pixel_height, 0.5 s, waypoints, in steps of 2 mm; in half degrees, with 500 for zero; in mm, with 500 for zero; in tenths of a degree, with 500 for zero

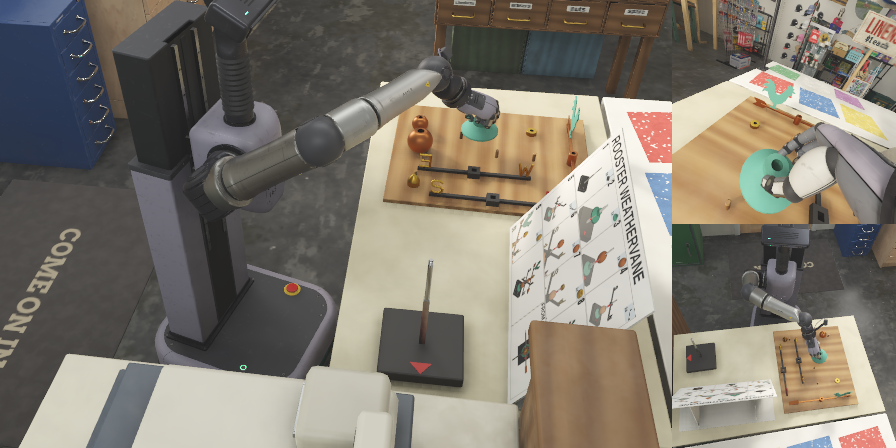R 309 908 1325, 14 88 45, 95 0 -30, 17, tips 12 18 104, 13 58 105, 5 37 57, -8 35 50. Base. Camera 1799, -1 67 74, 100 1 0

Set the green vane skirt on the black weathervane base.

R479101495500529500485t501509499i501491498m500501498r500501497 B500500500
